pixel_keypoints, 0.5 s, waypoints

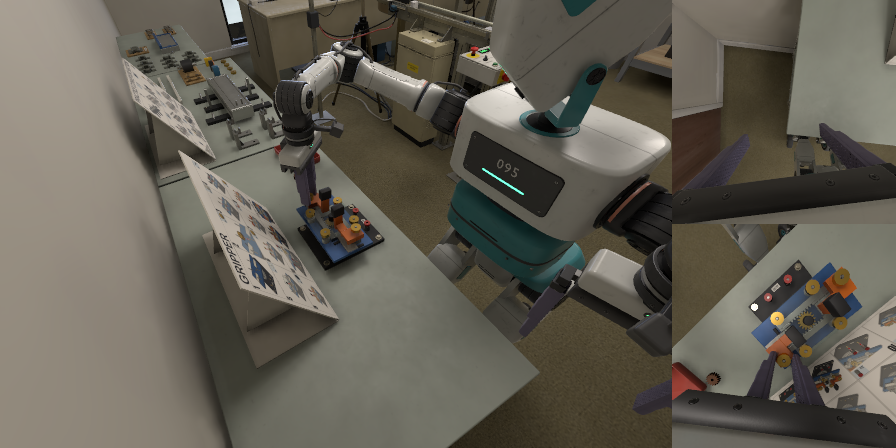R -70 -74 816, 5 68 73, -33 70 -63, 29. L 324 180 418, 5 68 73, -70 -50 51, 128. Base. Camera 651, -5 -68 -73

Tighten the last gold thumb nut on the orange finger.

R466398500467449497478463502 L802639500687646501810768500 B500500500
